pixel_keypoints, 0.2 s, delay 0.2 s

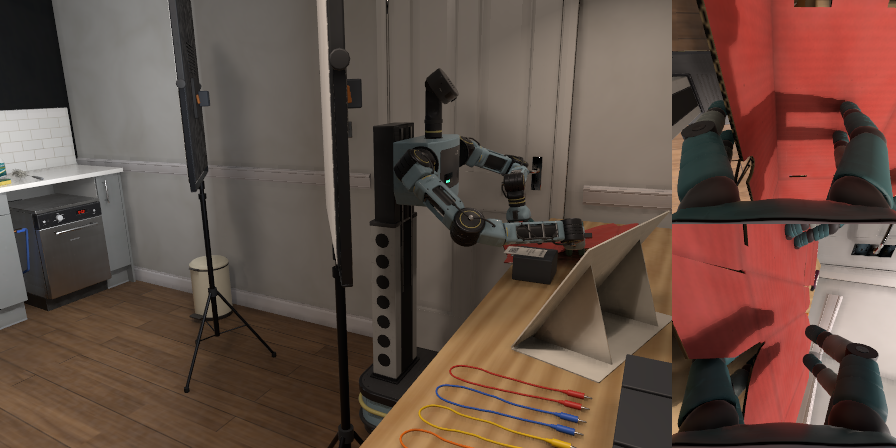R 802 56 1712, 47 16 87, 3 -99 17, 44, tips 18 -30 131, 19 30 131, -19 30 131, -19 -30 131. L 691 62 1900, 18 97 16, 82 -6 -57, 112, tips 19 66 131, 19 -66 131, -19 -66 131, -19 67 131. Base. Camera 1392, -4 -97 -25

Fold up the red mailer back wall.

R734516500737535500736512499t501505500i500500500m500500500r500500500 L680479500702526501666526501t500498502i500500499m500500500r500496501 B500500500
